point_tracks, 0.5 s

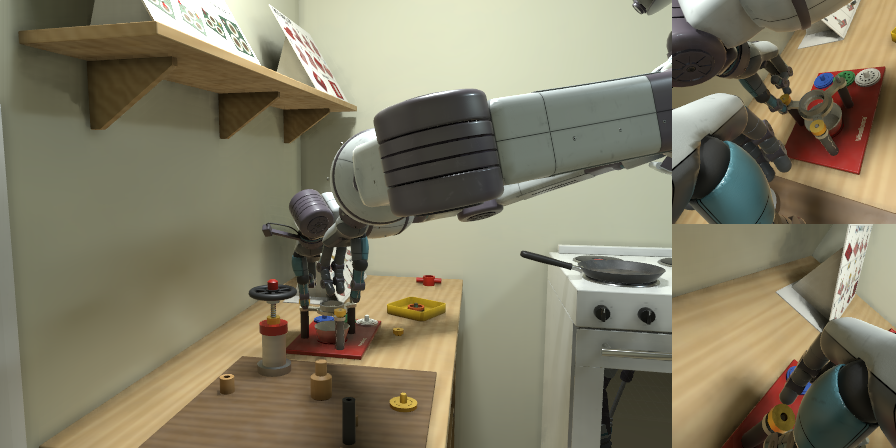R -77 183 1369, 1 99 12, -1 -11 99, 19, tips 21 31 153, 23 86 155, 9 55 92. L 20 134 1137, 1 99 12, 52 10 -85, 49, tips 21 -23 153, 30 -93 155, 6 -93 154. Base. Camera 457, -1 -99 -12
0: (303.3, 249.0, 1.355)
1: (303.5, 299.0, 1.350)
2: (304.2, 295.0, 1.389)
3: (0.021, 0.031, 0.153)
4: (0.023, 0.086, 0.155)
5: (0.009, 0.055, 0.092)
10: (344.1, 230.1, 1.123)
11: (353.8, 291.4, 1.108)
12: (335.8, 284.8, 1.167)
13: (0.021, -0.023, 0.153)
14: (0.030, -0.093, 0.155)
15: (0.006, -0.093, 0.154)
base: (0.000, 0.000, 0.000)

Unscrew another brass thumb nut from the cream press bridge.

0: (303.2, 249.1, 1.355)
1: (303.6, 298.5, 1.354)
2: (304.1, 295.4, 1.384)
3: (0.021, 0.036, 0.153)
4: (0.024, 0.078, 0.155)
5: (0.008, 0.055, 0.092)
10: (344.1, 230.2, 1.123)
11: (353.8, 291.5, 1.108)
12: (335.8, 284.9, 1.167)
13: (0.022, -0.023, 0.153)
14: (0.030, -0.092, 0.154)
15: (0.006, -0.092, 0.154)
